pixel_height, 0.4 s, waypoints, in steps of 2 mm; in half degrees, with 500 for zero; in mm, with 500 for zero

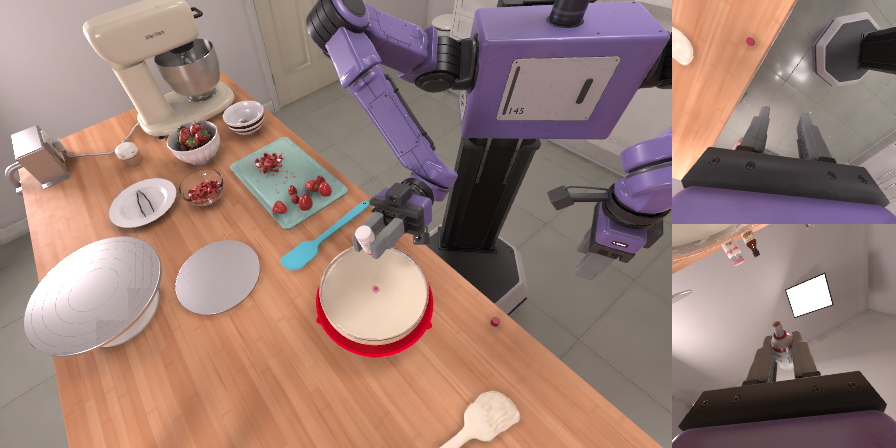R 6 456 321, -62 -12 -78, 78 -23 -59, 25. L 365 528 315, 0 100 0, 48 0 88, 40. Camera 1593, -8 78 62, 100 10 0

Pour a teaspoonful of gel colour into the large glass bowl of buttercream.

R363243567493498481493 L586258533499498501500
